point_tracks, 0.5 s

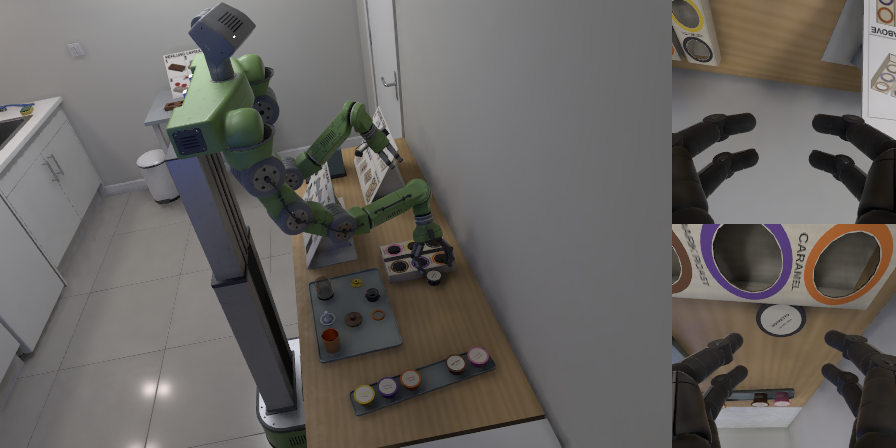R 328 139 1576, 25 95 19, 96 -27 9, 76, tips 18 -46 147, 18 46 147, -18 46 147, -18 -46 147. L 213 -234 1729, 61 53 58, -25 -57 78, 46, tips 19 31 131, 18 -31 131, -18 -31 131, -18 31 131. Base. Camera 1203, -15 -78 -61
0: (425.8, 230.5, 1.554)
1: (420.0, 268.6, 1.572)
2: (447.1, 260.6, 1.580)
3: (0.018, -0.046, 0.147)
4: (0.018, 0.046, 0.147)
5: (-0.018, 0.046, 0.147)
6: (-0.018, -0.046, 0.147)
10: (374.7, 138.1, 1.659)
11: (390.2, 154.9, 1.755)
12: (396.5, 163.2, 1.703)
13: (0.019, 0.031, 0.131)
14: (0.018, -0.031, 0.131)
15: (-0.018, -0.031, 0.131)
16: (-0.018, 0.031, 0.131)
base: (0.000, 0.000, 0.000)

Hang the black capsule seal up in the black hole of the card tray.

0: (428.1, 233.5, 1.551)
1: (419.3, 270.8, 1.574)
2: (447.8, 265.3, 1.574)
10: (374.8, 138.1, 1.659)
11: (390.2, 154.9, 1.755)
12: (396.5, 163.3, 1.703)
